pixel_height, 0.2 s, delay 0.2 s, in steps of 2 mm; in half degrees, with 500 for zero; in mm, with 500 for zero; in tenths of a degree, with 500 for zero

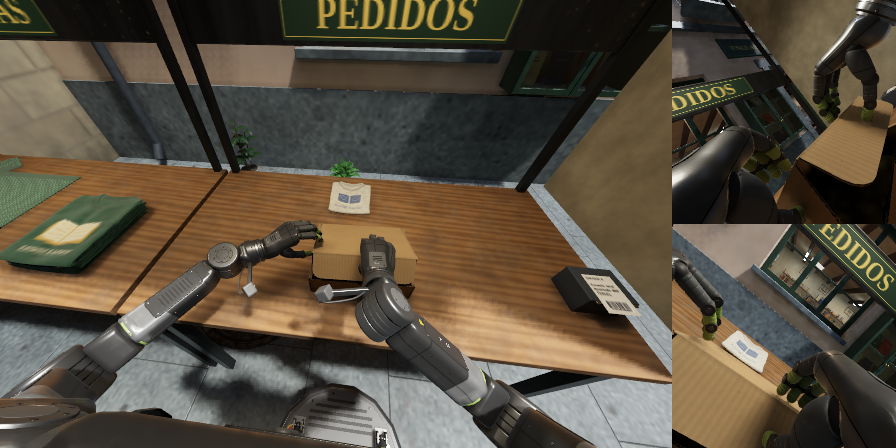R 78 477 336, 4 87 48, 8 -48 87, 40, tips 15 19 125, 21 74 125, 4 74 125, -12 74 122, -27 76 110. L -63 495 393, 67 66 34, -59 75 -31, 39, tips 15 -20 125, 21 -74 125, 4 -74 125, -12 -75 121, -27 -77 109. Base. Camera 1463, 0 72 70, 100 0 0

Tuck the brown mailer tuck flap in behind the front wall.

R365259489524500498499t500500500i500500500r500500500l500500500 L313245484500500500499t500500500i500500500m500500500r500500500l500500500 B500500500
